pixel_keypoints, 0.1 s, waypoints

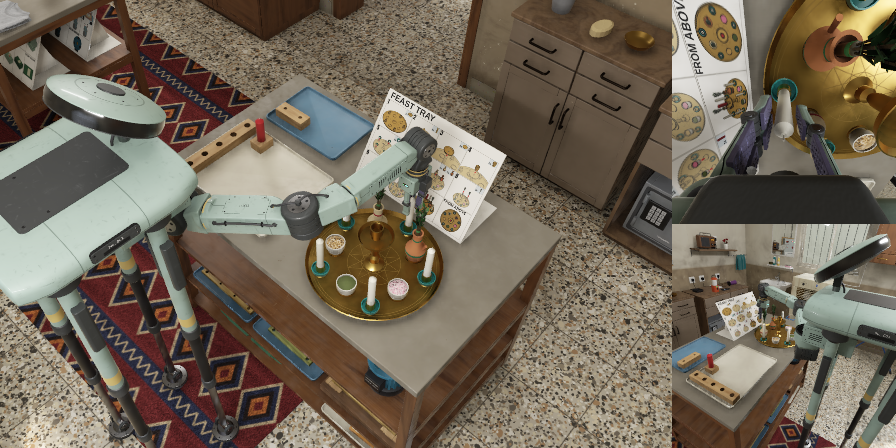R 216 -54 1918, 0 63 78, -65 59 -48, 31. Base. Camera 2377, 1 -63 -78

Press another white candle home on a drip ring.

R577422494579458494568473494 B500500500
